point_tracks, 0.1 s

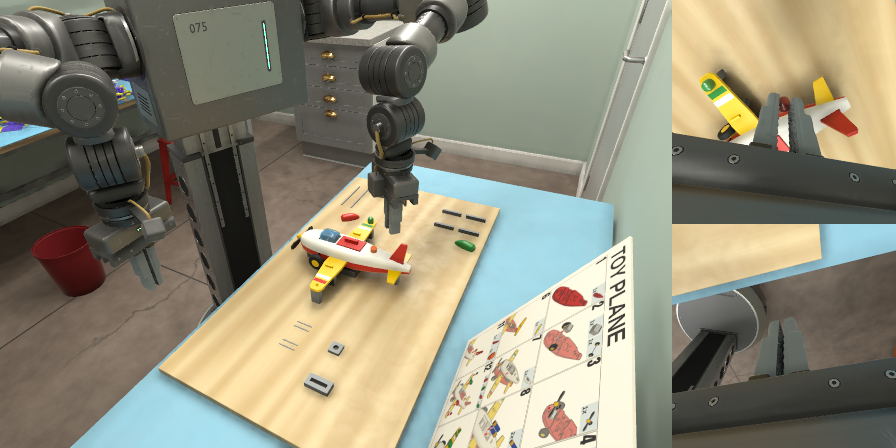R -290 87 664, 4 82 56, -49 51 -71, 3. L 108 1 811, 5 82 57, 27 53 -80, 12. Camera 1364, -4 -82 -56
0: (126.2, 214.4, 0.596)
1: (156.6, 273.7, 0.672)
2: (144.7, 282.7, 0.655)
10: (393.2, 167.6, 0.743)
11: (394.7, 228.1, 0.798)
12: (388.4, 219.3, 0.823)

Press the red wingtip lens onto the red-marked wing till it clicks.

0: (126.5, 213.9, 0.596)
1: (157.7, 272.7, 0.673)
2: (144.2, 282.9, 0.654)
10: (365.9, 174.9, 0.706)
11: (368.8, 237.1, 0.763)
12: (363.9, 229.0, 0.785)
